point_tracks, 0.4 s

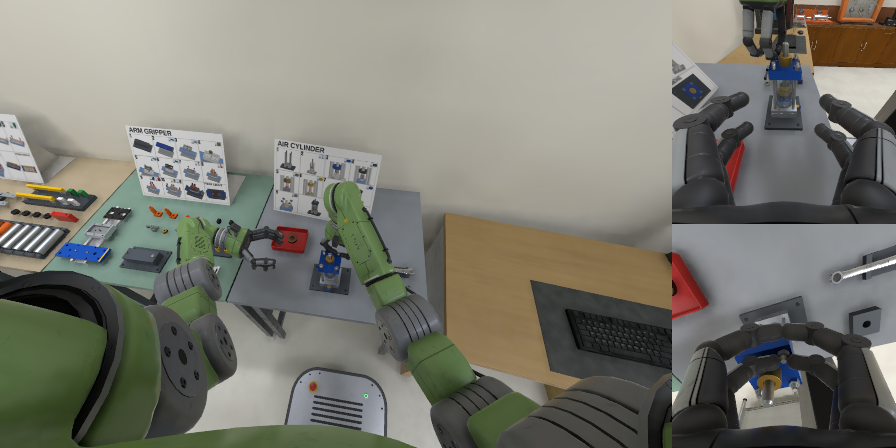R 16 86 793, 0 59 81, 92 33 -24, 0, tips 19 -7 130, 18 5 130, -18 11 131, -18 -13 131. L -193 86 780, 96 26 13, -14 80 -58, 72, tips 18 44 147, 18 -44 147, -18 -43 147, -18 44 146. Base. Camera 843, 0 -59 -81
0: (340.7, 228.7, 0.696)
1: (337.2, 248.6, 0.796)
2: (342.9, 250.7, 0.791)
3: (0.019, -0.007, 0.130)
4: (0.018, 0.005, 0.130)
5: (-0.018, 0.011, 0.131)
6: (-0.018, -0.013, 0.131)
10: (236.6, 240.5, 0.765)
11: (270.2, 263.0, 0.753)
12: (278.5, 238.0, 0.807)
13: (0.018, 0.044, 0.147)
14: (0.018, -0.044, 0.147)
15: (-0.018, -0.043, 0.147)
16: (-0.018, 0.044, 0.146)
base: (0.000, 0.000, 0.000)

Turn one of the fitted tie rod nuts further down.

0: (343.6, 230.7, 0.692)
1: (340.9, 249.3, 0.794)
2: (344.3, 253.9, 0.785)
3: (0.019, -0.001, 0.127)
4: (0.018, -0.004, 0.125)
5: (-0.018, 0.001, 0.125)
6: (-0.018, -0.002, 0.125)
10: (236.5, 240.5, 0.765)
11: (270.1, 263.0, 0.753)
12: (278.4, 238.0, 0.807)
15: (-0.018, -0.044, 0.147)
16: (-0.018, 0.044, 0.147)
